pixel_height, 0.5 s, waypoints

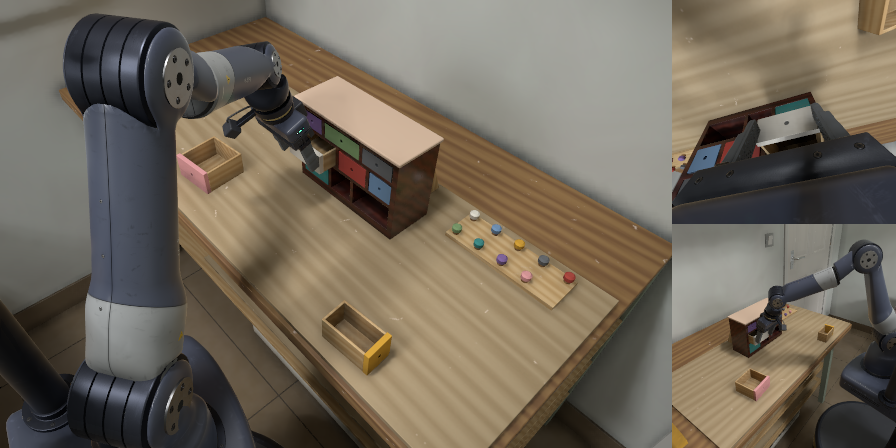R -67 619 786, 25 94 22, -67 0 74, 76. Base. Camera 747, 1 72 69, 100 -1 0

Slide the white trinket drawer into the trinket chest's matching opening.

R311146127501500500500 B500500500
